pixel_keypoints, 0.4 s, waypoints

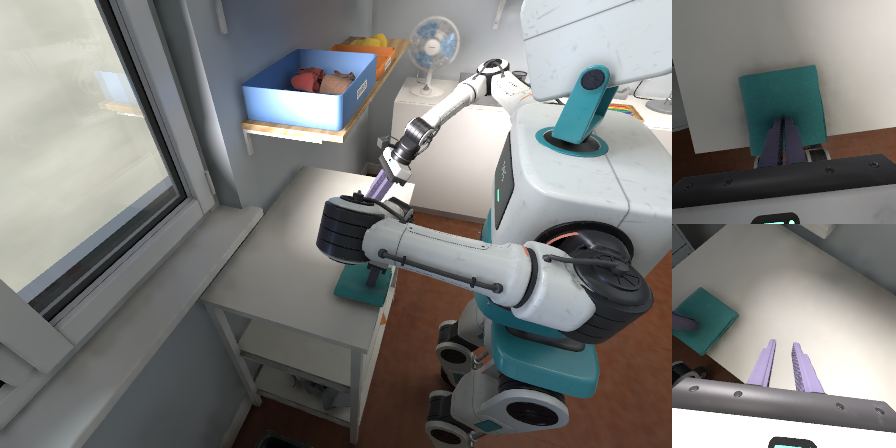R 105 -69 1041, -47 71 52, -16 -65 74, 28. L 100 158 927, -14 70 70, 33 -63 70, 5. Base. Camera 1545, -2 -75 -66

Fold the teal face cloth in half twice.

L549543497541577500537591494 B500500500
